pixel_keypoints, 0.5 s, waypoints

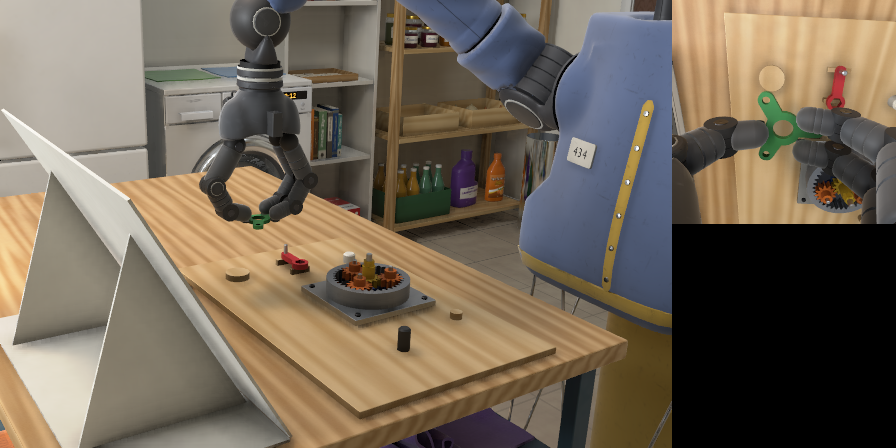R -105 -9 1129, -4 95 31, 84 -14 53, 21, tips 0 -25 159, 15 19 160, -15 19 160. Camera 450, 3 -95 -31

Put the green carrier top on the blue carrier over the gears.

R530365455516500465536500449t500506497i500496498m500496498
